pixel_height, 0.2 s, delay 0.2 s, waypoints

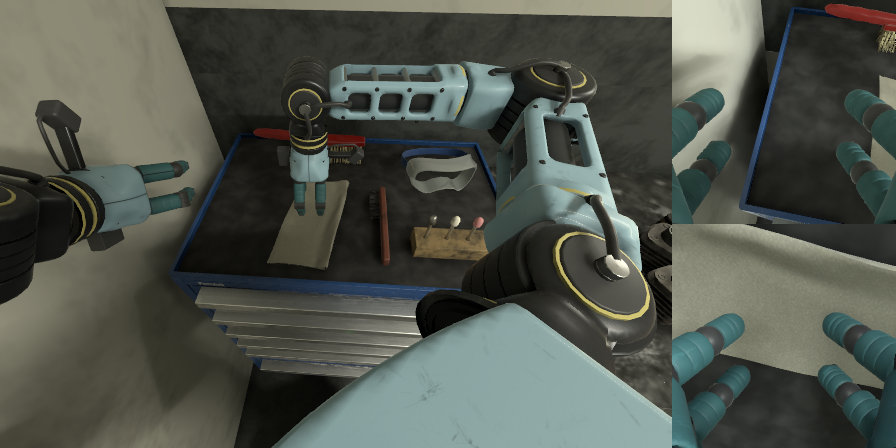R -49 400 389, -5 100 6, 3 6 -100, 45, tips 18 -30 131, 19 30 131, -19 30 131, -19 -30 131. L -253 259 282, -9 54 84, 99 0 11, 69, tips 19 43 131, 19 -43 131, -19 -43 131, -19 43 131. Camera 466, 0 78 63, 100 0 0

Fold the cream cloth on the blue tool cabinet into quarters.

R311209033495519497499t500500500i500500500m500500500r500499500 L150181207500501501501t500500500i500499500m500499500r500500500
